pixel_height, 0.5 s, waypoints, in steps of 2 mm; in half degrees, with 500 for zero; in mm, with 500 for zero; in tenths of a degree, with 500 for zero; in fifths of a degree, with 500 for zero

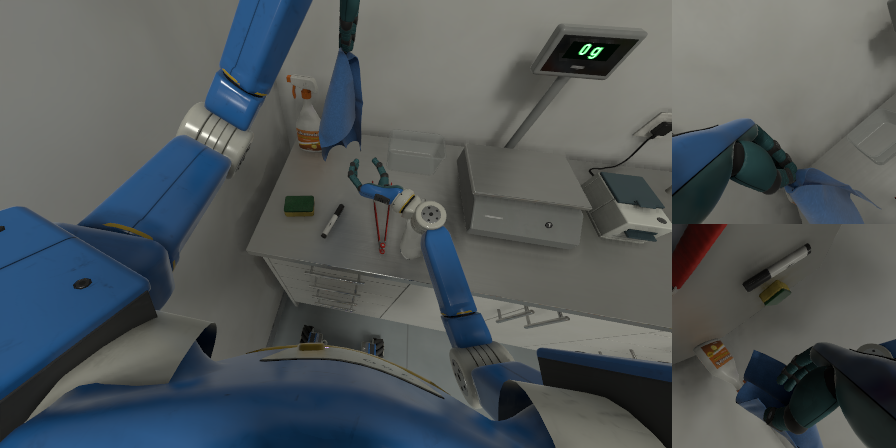R 84 434 476, -18 -19 96, -98 9 -16, 36, tips 15 21 124, 21 72 125, 4 72 125. L 23 185 550, 3 99 14, -17 14 -98, 0, tips 13 -41 124, 20 -48 125, 3 -50 125. Base. Head 10 57. Camera 1519, 0 84 54, 100 0 0

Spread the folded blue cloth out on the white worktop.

R365163542500500500501t500500500i500500500m500500500 L347043667500500500501t503485494i499508497m501504498 B500500500
